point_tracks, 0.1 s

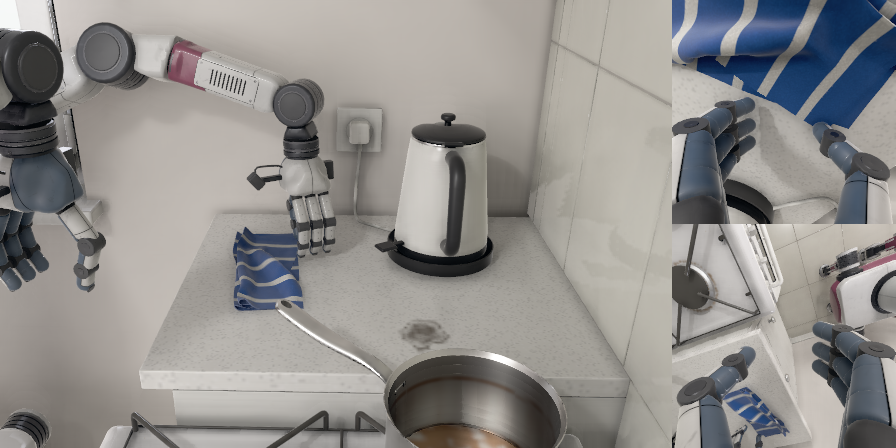R -321 55 729, 0 91 41, -96 -12 27, 60, tips 0 -40 145, 23 38 147, 0 38 147, -23 38 147. L -52 24 1107, 3 94 34, -38 -30 87, 60, tips 0 40 145, 23 -38 147, 0 -38 146, -23 -38 146. Camera 1416, 0 -91 -41
0: (33.2, 171.9, 0.680)
1: (83.4, 276.2, 0.719)
2: (24.7, 266.3, 0.740)
3: (0.000, -0.040, 0.145)
4: (0.023, 0.038, 0.147)
5: (0.000, 0.038, 0.147)
6: (-0.023, 0.038, 0.147)
10: (301.6, 169.8, 1.066)
11: (297.4, 229.8, 1.142)
12: (313.3, 244.6, 1.072)
13: (0.000, 0.040, 0.145)
14: (0.023, -0.038, 0.147)
15: (0.000, -0.038, 0.146)
16: (-0.023, -0.038, 0.146)

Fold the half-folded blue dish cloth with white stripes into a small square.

0: (33.5, 172.2, 0.680)
1: (83.7, 276.5, 0.719)
2: (24.9, 266.5, 0.740)
3: (0.000, -0.039, 0.145)
4: (0.023, 0.038, 0.146)
6: (-0.023, 0.038, 0.146)
10: (301.7, 171.0, 1.067)
11: (297.5, 230.9, 1.143)
12: (313.3, 245.7, 1.073)
13: (0.000, 0.039, 0.145)
15: (0.000, -0.037, 0.147)
16: (-0.023, -0.038, 0.147)
